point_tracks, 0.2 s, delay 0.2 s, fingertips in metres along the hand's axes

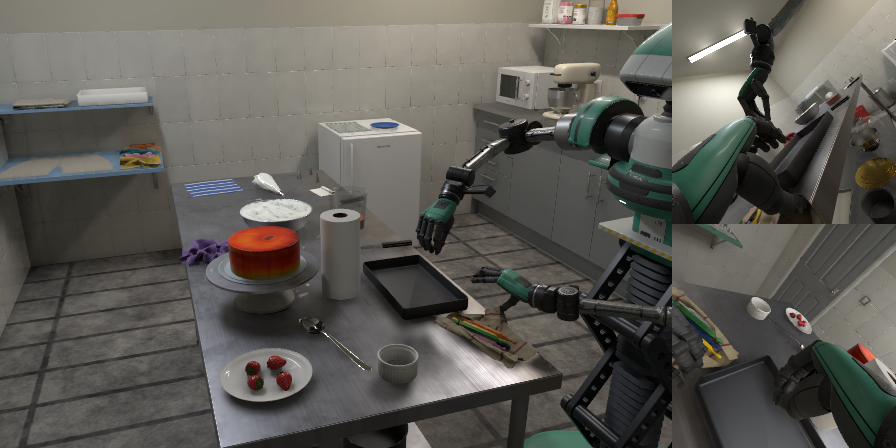R 273 67 1590, -12 98 18, -62 7 -78, 3, tips 15 38 124, 21 56 125, 4 56 125, -13 56 122, -28 58 109. L 402 183 1544, -54 46 70, 43 87 -24, 76, tips 15 -1 124, 21 -92 126, 4 -92 126, -12 -93 121, -28 -94 108. Base. Camera 1594, -1 -94 -34
0: (442.6, 204.3, 1.568)
1: (438.0, 247.4, 1.599)
2: (434.0, 248.3, 1.581)
3 thumb: (0.015, 0.038, 0.124)
4 index: (0.021, 0.056, 0.125)
5 middle: (0.004, 0.056, 0.125)
6 ring: (-0.013, 0.056, 0.122)
7 little: (-0.028, 0.058, 0.109)
10: (523.1, 274.4, 1.460)
11: (497.2, 309.3, 1.532)
12: (479.2, 276.5, 1.556)
13 thumb: (0.015, -0.001, 0.124)
14 index: (0.021, -0.092, 0.126)
15 middle: (0.004, -0.092, 0.126)
16 ring: (-0.012, -0.093, 0.121)
17 little: (-0.028, -0.094, 0.108)
base: (0.000, 0.000, 0.000)

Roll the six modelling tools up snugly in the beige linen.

0: (442.6, 204.3, 1.568)
1: (438.0, 247.4, 1.599)
2: (433.9, 248.3, 1.581)
3 thumb: (0.015, 0.039, 0.124)
7 little: (-0.028, 0.059, 0.109)
10: (524.2, 276.9, 1.454)
11: (495.3, 310.5, 1.526)
12: (475.9, 278.6, 1.535)
14 index: (0.021, -0.092, 0.125)
17 little: (-0.028, -0.094, 0.107)
